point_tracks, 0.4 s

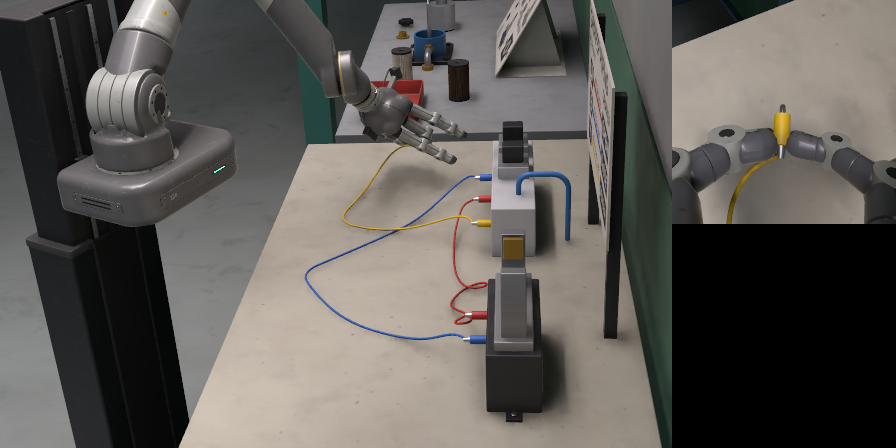R 178 -176 2316, 62 44 65, 67 12 -73, 6, tips 0 -17 158, 30 103 172, 0 12 161, -30 106 171. Base. Camera 962, -8 -89 -45
0: (384.5, 113.4, 2.238)
1: (413.0, 141.2, 2.325)
2: (421.7, 142.0, 2.306)
3: (0.000, -0.017, 0.158)
4: (0.030, 0.103, 0.172)
5: (0.000, 0.012, 0.161)
6: (-0.030, 0.106, 0.171)
base: (0.000, 0.000, 0.000)

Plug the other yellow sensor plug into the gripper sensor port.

0: (384.6, 112.6, 2.237)
1: (414.1, 140.6, 2.322)
2: (420.8, 141.2, 2.308)
3: (0.000, -0.008, 0.153)
4: (0.030, 0.099, 0.175)
5: (0.000, -0.002, 0.153)
6: (-0.030, 0.109, 0.170)
